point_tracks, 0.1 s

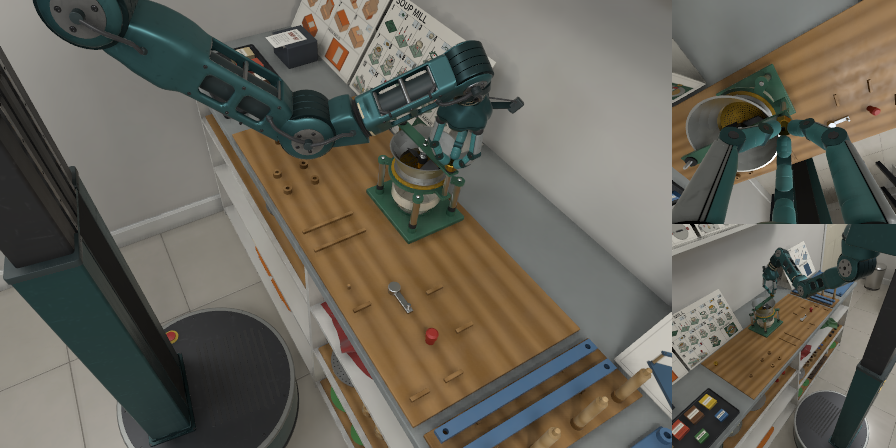R 231 -132 945, -1 66 75, -47 66 -59, 11, tips 0 -13 153, 12 7 153, -11 7 153. Base. Camera 864, 0 -65 -76
0: (465.0, 104.9, 0.855)
1: (454.7, 151.8, 0.954)
2: (449.7, 160.8, 0.936)
3: (0.000, -0.013, 0.153)
4: (0.012, 0.007, 0.153)
5: (-0.011, 0.007, 0.153)
base: (0.000, 0.000, 0.000)

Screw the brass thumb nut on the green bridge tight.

0: (465.1, 104.8, 0.854)
1: (451.4, 151.0, 0.954)
2: (454.4, 160.7, 0.936)
3: (0.000, -0.014, 0.152)
5: (-0.011, 0.006, 0.152)
